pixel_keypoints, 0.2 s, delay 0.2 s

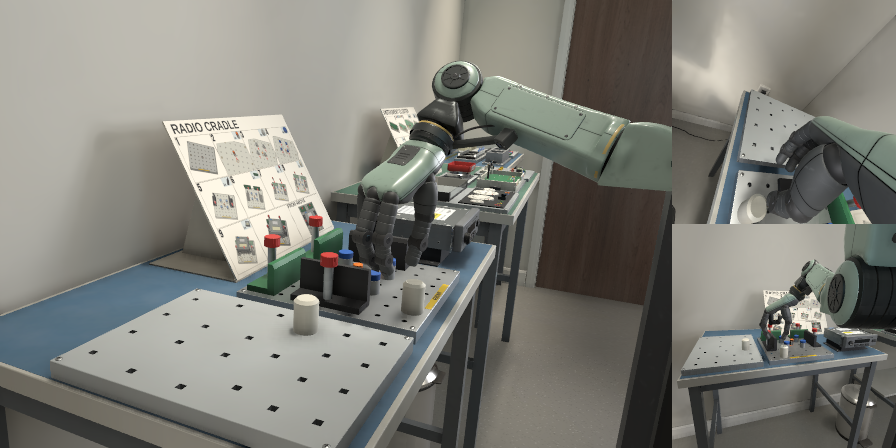R 86 47 767, -5 97 25, -78 12 -62, 40, tips 19 26 149, 31 86 150, 8 85 150, -13 49 78. Base. Camera 1157, 5 -97 -24

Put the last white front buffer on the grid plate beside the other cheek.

R505418432519551423479555446t500500500i500500500m500500500r500500501 B500500500
